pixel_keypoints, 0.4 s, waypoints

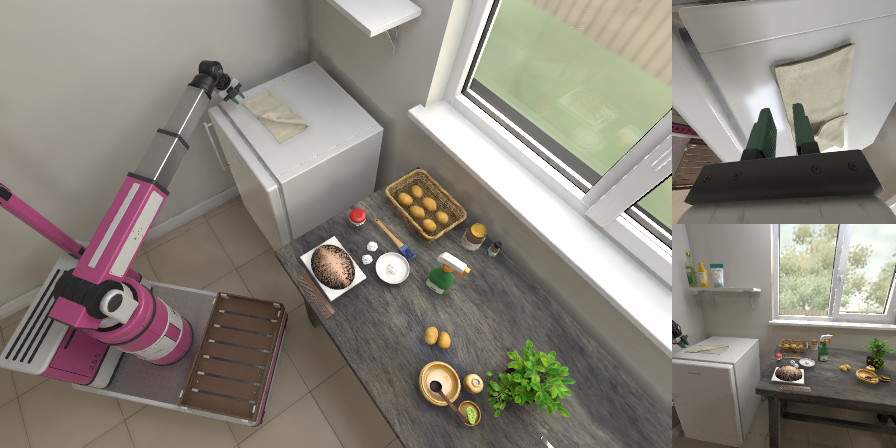R -417 -539 1598, 32 24 92, 73 -68 -7, 24. Camera 1200, 0 -50 -87

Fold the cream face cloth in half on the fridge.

R387284499398316499408303499
